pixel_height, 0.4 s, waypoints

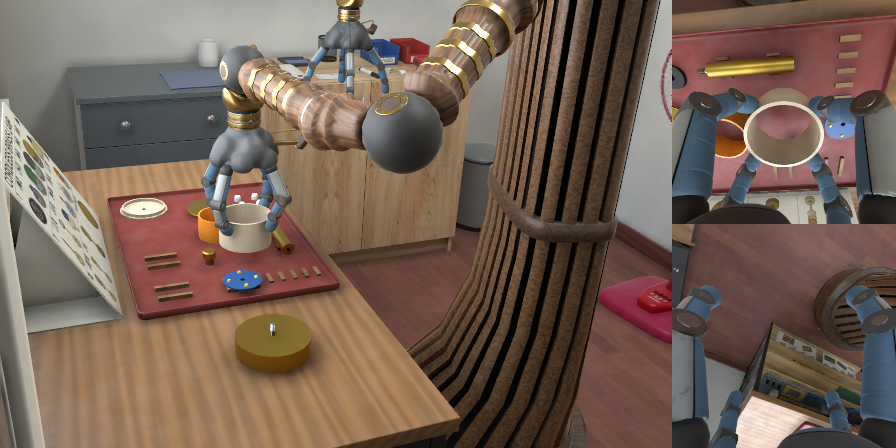R 48 521 2018, 0 100 0, 9 0 -100, 195, tips 0 -110 179, 109 0 179, 0 109 179, -109 0 179. L -149 594 1301, 0 100 0, 88 0 -47, 93, tips 0 56 178, 57 0 179, 0 -56 179, -56 0 178. Base. Camera 681, 2 42 91, 100 -4 0

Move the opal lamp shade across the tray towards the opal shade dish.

R345086160t500500500i500500500m500500500r500500500 L212187132500500500485t500491498i486500497m501514497r513500497 B500500500
